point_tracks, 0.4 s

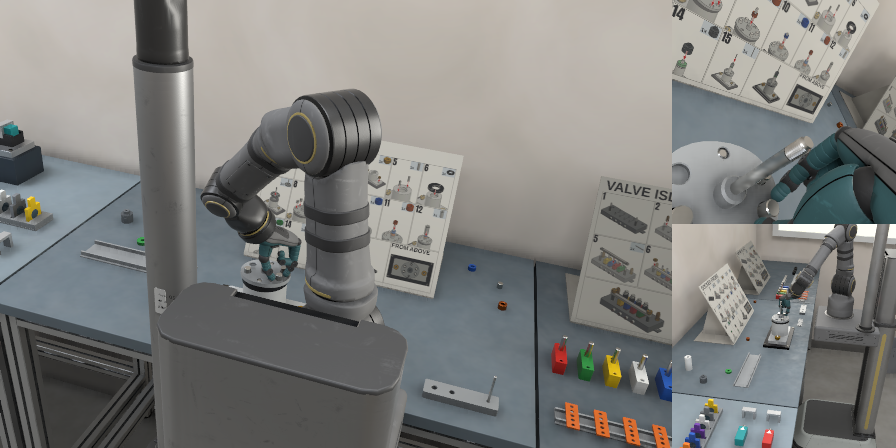R -100 88 1110, -9 87 49, 85 -19 49, 9, tips 13 24 104, 13 54 105, 5 38 53. Base. Camera 1592, 9 -87 -48
0: (281.7, 213.6, 1.051)
1: (271.2, 274.3, 1.103)
2: (285.7, 270.7, 1.117)
3: (0.013, 0.024, 0.104)
4: (0.013, 0.054, 0.105)
5: (0.005, 0.038, 0.053)
base: (0.000, 0.000, 0.000)

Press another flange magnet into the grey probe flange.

0: (285.3, 205.2, 1.047)
1: (274.5, 266.7, 1.099)
2: (289.2, 263.0, 1.113)
3: (0.013, 0.024, 0.105)
5: (0.005, 0.037, 0.057)
